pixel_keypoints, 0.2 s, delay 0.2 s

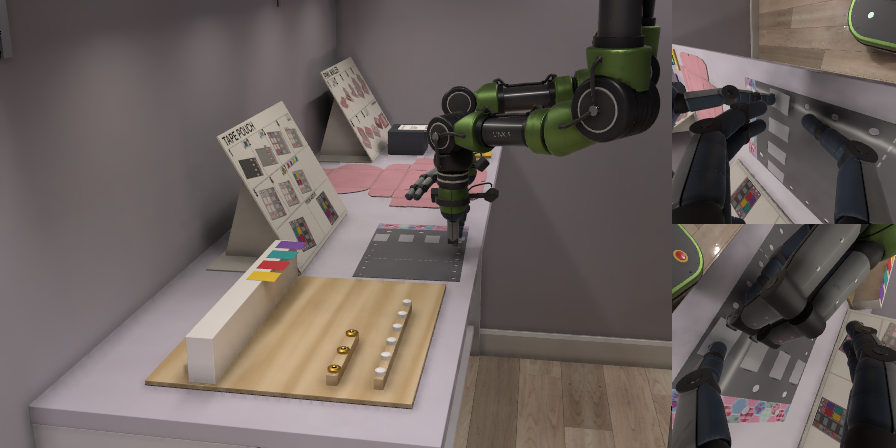R 210 -24 1744, -43 86 -27, -68 -51 -52, 126, tips 0 -75 145, 12 74 147, -12 74 147. L 244 7 1719, 16 52 84, -14 85 -50, 38, tips 0 28 146, 12 -27 147, -12 -27 147. Base. Camera 562, -3 -96 -29

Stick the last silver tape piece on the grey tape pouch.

R621401495619501495576445494t500494498i500499500 L589451471591535459594498468t500501500i500499500m500499500 B500500500
